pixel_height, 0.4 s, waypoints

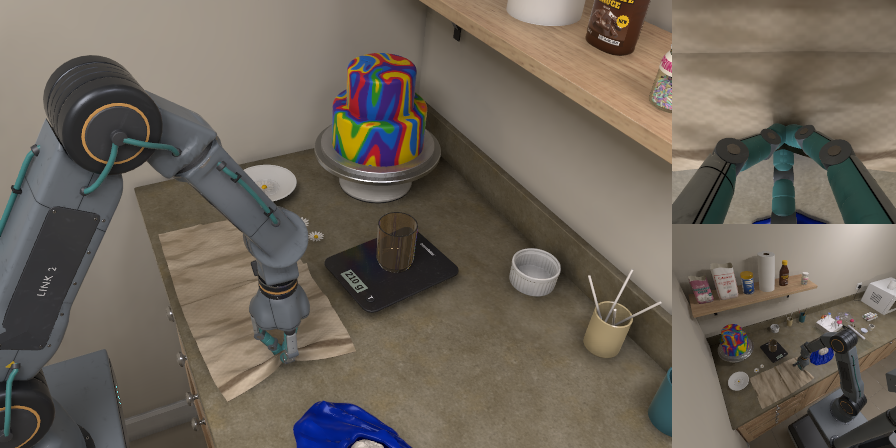R -83 826 695, -1 100 2, 100 1 -5, 0, tips 0 -5 149, 4 5 149, -11 6 147. Camera 844, 1 62 78, 100 -1 0

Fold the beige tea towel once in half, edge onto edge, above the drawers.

R279340033500500500540t500530479i466478467m532482473
